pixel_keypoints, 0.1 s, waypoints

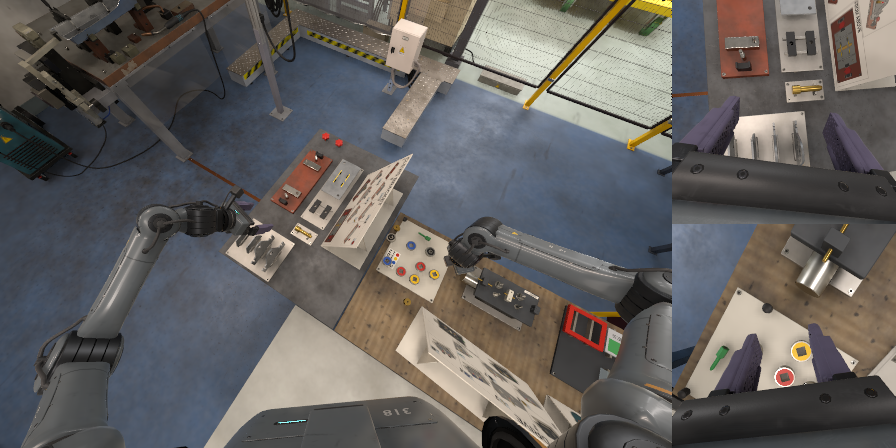R 434 138 807, 36 28 89, 16 92 -36, 53. L -256 -23 740, 38 -7 92, 69 68 -23, 94. Camera 931, 0 -36 -93

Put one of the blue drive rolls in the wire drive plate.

R608544520601535519610563521 L393491499
